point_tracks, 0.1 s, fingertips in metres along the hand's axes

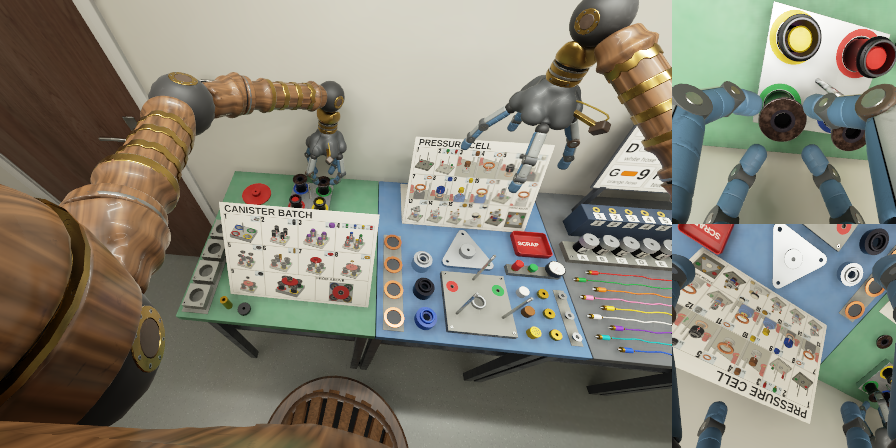R 424 -169 699, 0 57 82, -95 -25 18, 195, tips 0 -110 179, 109 0 179, 0 109 179, -109 0 179. L -44 -173 1038, -10 66 75, -63 54 -56, 58, tips 0 38 179, 41 0 179, 0 -39 179, -40 0 179. Base. Camera 1715, 0 -57 -82
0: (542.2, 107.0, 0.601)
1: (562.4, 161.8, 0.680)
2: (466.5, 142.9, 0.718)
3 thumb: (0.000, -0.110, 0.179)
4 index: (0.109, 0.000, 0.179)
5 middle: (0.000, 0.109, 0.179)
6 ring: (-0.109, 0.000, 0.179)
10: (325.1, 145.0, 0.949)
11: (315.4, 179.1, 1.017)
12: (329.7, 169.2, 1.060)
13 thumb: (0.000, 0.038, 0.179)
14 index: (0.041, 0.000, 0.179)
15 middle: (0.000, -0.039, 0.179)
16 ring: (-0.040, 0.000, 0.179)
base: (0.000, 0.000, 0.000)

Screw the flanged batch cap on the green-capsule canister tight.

0: (542.0, 107.1, 0.600)
1: (562.2, 162.0, 0.679)
2: (466.2, 143.1, 0.718)
10: (321.8, 144.4, 0.934)
11: (316.9, 176.3, 1.017)
12: (327.2, 168.2, 1.043)
13 thumb: (0.000, 0.026, 0.179)
14 index: (0.029, 0.000, 0.179)
15 middle: (0.000, -0.026, 0.179)
16 ring: (-0.028, 0.000, 0.179)
